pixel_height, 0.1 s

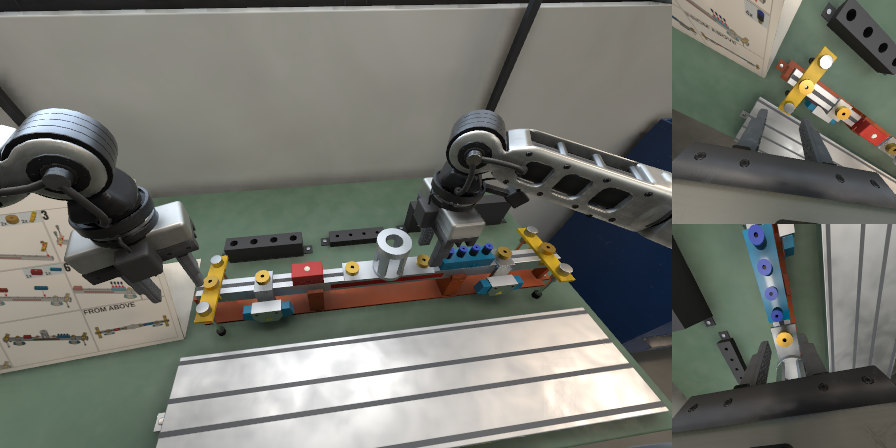R 169 365 291, -1 100 0, 14 0 -99, 38. L -229 326 196, 0 100 0, 89 0 47, 46. Base. Head -7 46. Camera 507, 0 72 70, 100 0 0

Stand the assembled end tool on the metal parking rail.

R441241162500467500508 L190280169501461500500 B500500500
